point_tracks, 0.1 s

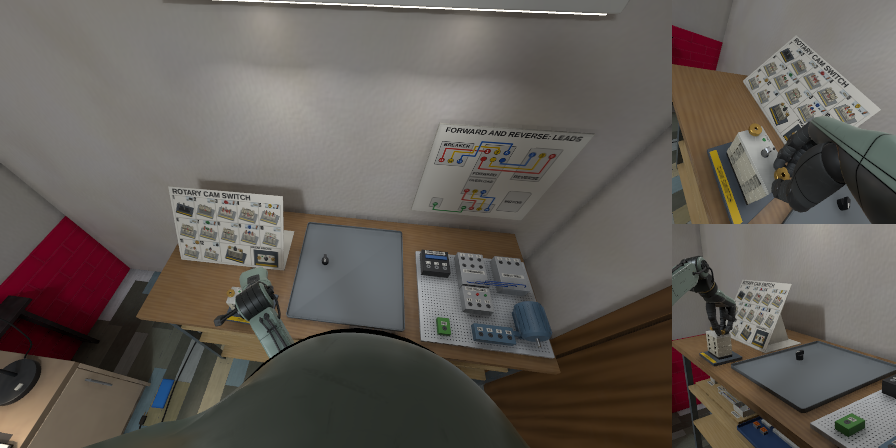R -251 234 883, 0 61 79, -36 -74 56, 12, tips 19 41 148, 31 72 150, 8 73 149, -13 51 68. Base. Camera 952, 0 -61 -79
0: (247.3, 279.2, 0.788)
1: (257.7, 300.4, 0.874)
2: (255.6, 291.5, 0.892)
3: (0.019, 0.041, 0.148)
4: (0.031, 0.072, 0.150)
5: (0.008, 0.073, 0.149)
6: (-0.013, 0.051, 0.068)
base: (0.000, 0.000, 0.000)

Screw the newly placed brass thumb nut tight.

0: (247.1, 279.4, 0.786)
1: (256.6, 299.1, 0.876)
2: (256.3, 293.2, 0.888)
3: (0.022, 0.053, 0.144)
4: (0.029, 0.065, 0.147)
5: (0.007, 0.066, 0.147)
6: (-0.013, 0.050, 0.068)
